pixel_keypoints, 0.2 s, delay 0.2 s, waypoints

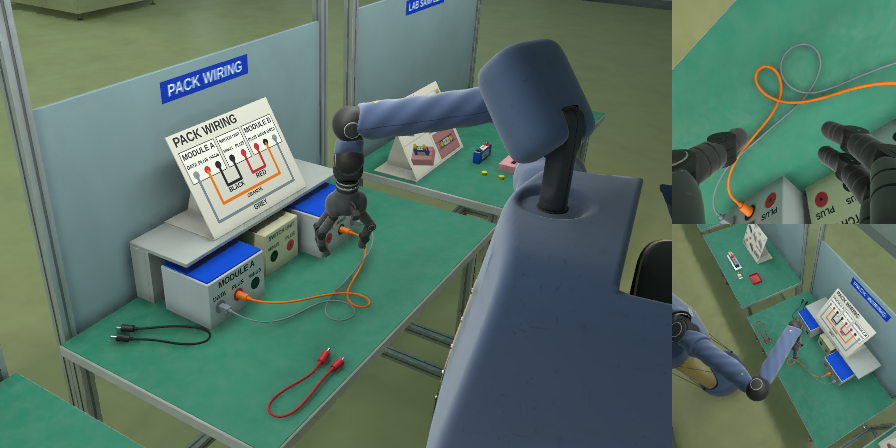R 21 55 1932, -4 83 56, -97 11 -23, 80, tips 0 -52 177, 15 51 178, -15 50 178. Base. Camera 1124, 1 -88 -47

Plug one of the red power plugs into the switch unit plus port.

R496505442515563437476562450t500500500i500500500m500500500 B500500500
